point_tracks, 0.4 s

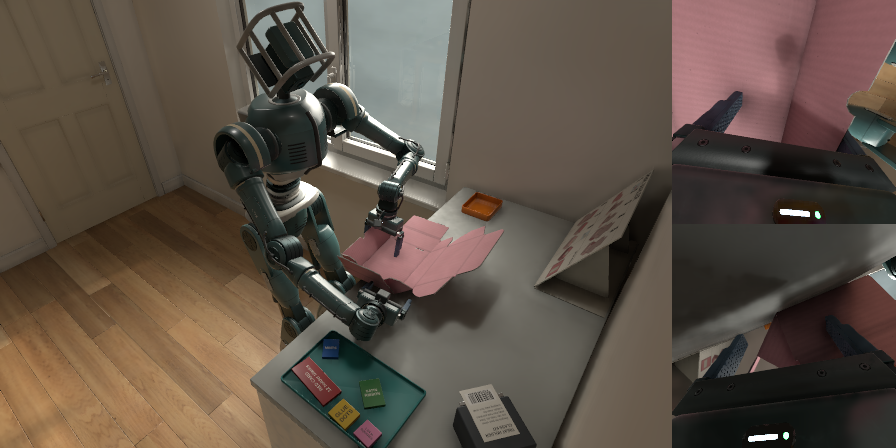R 154 204 1220, 40 -21 89, -87 -39 30, 110. L 154 74 1427, -6 84 53, -79 -37 49, 109. Base. Camera 920, -4 -81 -59
0: (374.7, 309.8, 1.114)
1: (408.6, 303.4, 1.201)
2: (368.0, 283.7, 1.240)
10: (385.1, 214.7, 1.363)
11: (364.8, 237.5, 1.459)
12: (396.9, 252.6, 1.396)
base: (0.000, 0.000, 0.000)

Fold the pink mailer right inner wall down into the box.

0: (382.9, 302.0, 1.112)
1: (417.2, 291.2, 1.195)
2: (374.7, 275.7, 1.237)
10: (387.4, 218.8, 1.366)
11: (368.3, 241.1, 1.458)
12: (394.7, 255.1, 1.408)
